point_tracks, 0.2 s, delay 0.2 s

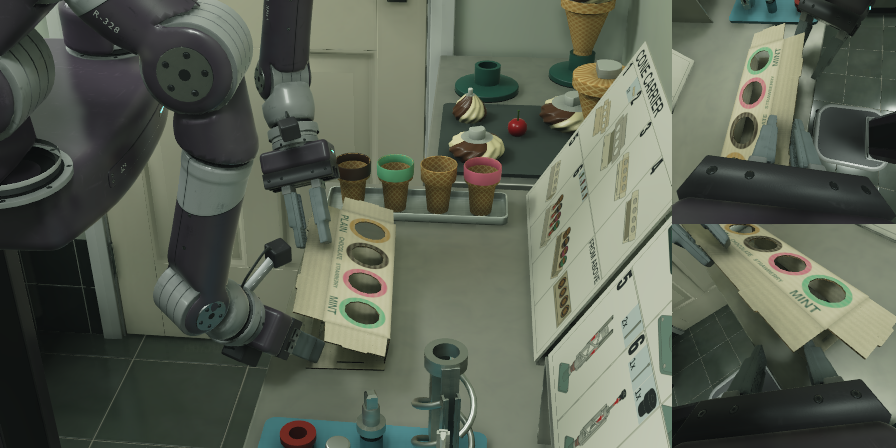R -53 147 1243, 45 31 84, 81 26 -53, 53. L -31 17 1333, 19 98 -12, -96 21 21, 22. Base. Camera 777, -3 -86 -51
0: (242.1, 318.6, 1.142)
1: (270.0, 331.2, 1.262)
2: (315.8, 350.2, 1.224)
10: (295.6, 149.2, 1.347)
11: (297.1, 239.1, 1.337)
12: (326.8, 232.7, 1.329)
base: (0.000, 0.000, 0.000)

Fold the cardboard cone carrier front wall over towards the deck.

0: (242.9, 321.2, 1.145)
1: (269.1, 333.6, 1.266)
2: (314.8, 353.7, 1.228)
10: (284.0, 160.0, 1.357)
11: (292.0, 248.9, 1.347)
12: (320.5, 240.3, 1.336)
